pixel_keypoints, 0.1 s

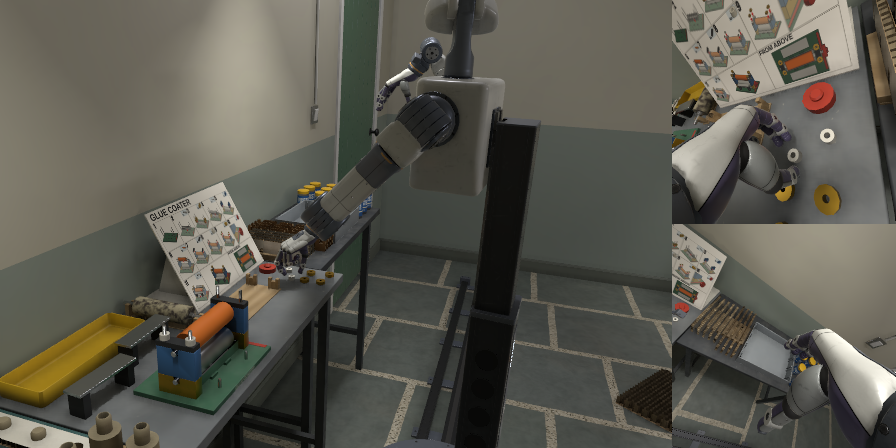R 202 -394 1882, -4 95 30, -91 -15 38, 96, tips 15 -12 123, 21 106 124, 4 106 125, -13 107 122, -28 104 102. L -138 146 1740, -5 95 30, 97 -2 24, 36, tips 15 -21 124, 23 -72 125, 6 -72 125, -10 -41 66, -21 -39 60. Base. Camera 701, 4 -95 -30

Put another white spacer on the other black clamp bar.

L457515501t500500500m500500500r500500499l500500500 B500500500
